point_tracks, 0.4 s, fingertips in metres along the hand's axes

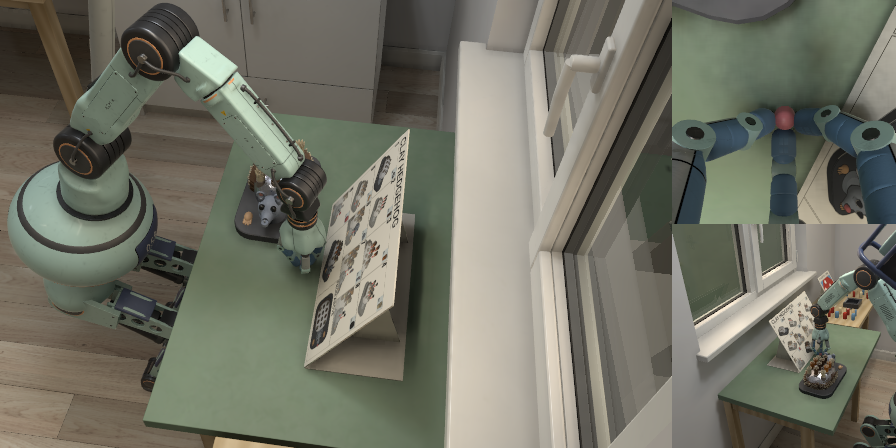R -70 84 1455, -2 62 78, 93 29 -21, 9, tips 0 -15 146, 14 8 146, -5 3 146. Base. Camera 1210, 2 -63 -78
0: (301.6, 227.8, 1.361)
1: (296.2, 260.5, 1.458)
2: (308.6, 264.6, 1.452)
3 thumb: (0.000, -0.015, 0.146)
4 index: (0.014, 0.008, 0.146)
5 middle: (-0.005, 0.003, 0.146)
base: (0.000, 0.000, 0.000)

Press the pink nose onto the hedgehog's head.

0: (301.6, 226.9, 1.359)
1: (298.0, 260.4, 1.455)
2: (306.7, 263.2, 1.451)
3 thumb: (0.000, -0.013, 0.146)
4 index: (0.011, 0.006, 0.145)
5 middle: (-0.003, 0.002, 0.144)
